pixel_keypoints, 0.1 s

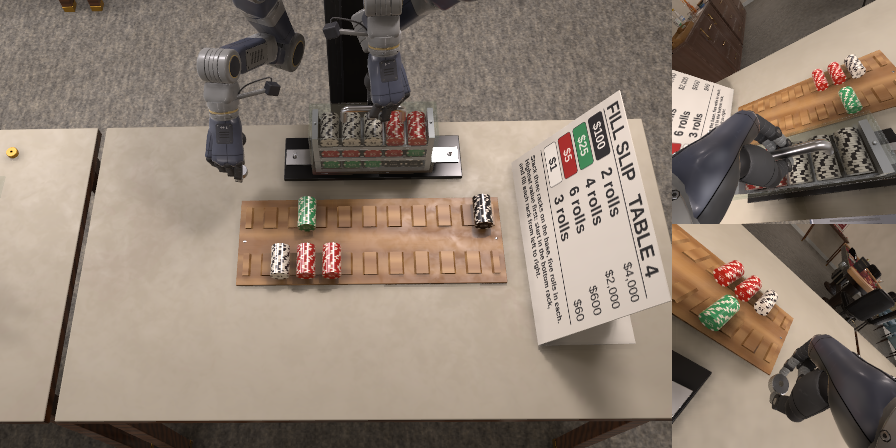R -206 -116 1420, 3 43 90, 0 90 -43, 13, tips 15 27 124, 15 65 125, 7 45 63, -10 43 56, -22 42 51. L 75 -230 1348, -12 36 92, -26 -91 32, 0, tips 16 -43 122, 24 -54 125, 5 -47 120, -10 -43 56, -20 -38 54. Base. Camera 1303, -3 -43 -90

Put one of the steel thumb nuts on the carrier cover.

R394372500405412498404424502t501514496i502487496m500500500r500499500l501499500 L547281500533320501538341498t499515502i501487501m500483504r500500503l500500502 B500500500
